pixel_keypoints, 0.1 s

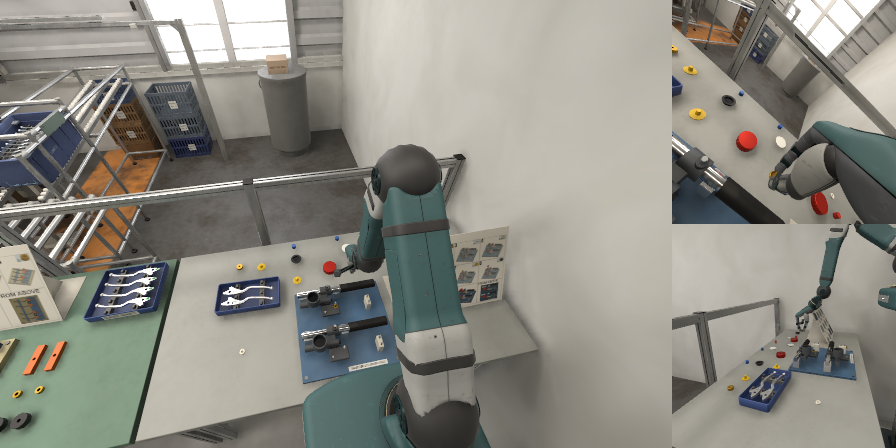R 55 155 941, 0 68 73, -16 -72 67, 0, tips 15 37 125, 16 56 126, 7 44 68. Base. Head -11 47. Camera 954, 0 -68 -73

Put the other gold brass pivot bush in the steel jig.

R516532500515567500514560500t501506498i501494498m500500500 B495500501
